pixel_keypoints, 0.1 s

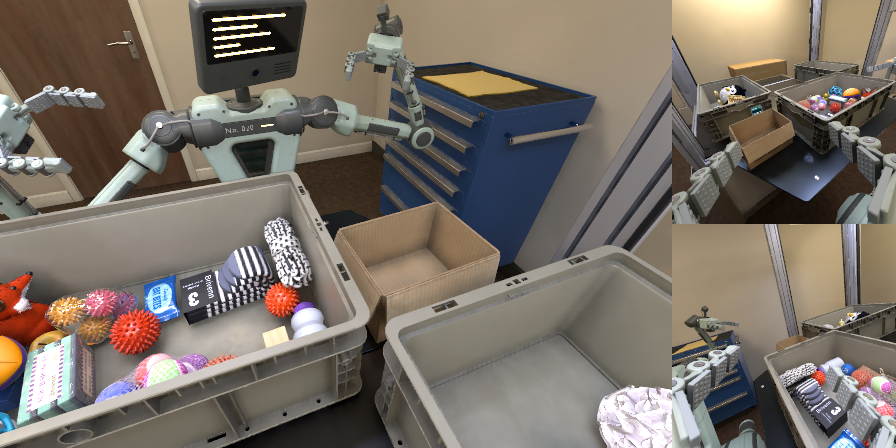R -381 -140 455, 100 5 3, -4 90 -44, 116. L 90 -316 665, -20 81 -55, -98 -20 6, 116. Camera 490, -1 -78 -62

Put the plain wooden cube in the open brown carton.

R168353500 L545244481506276482566297481
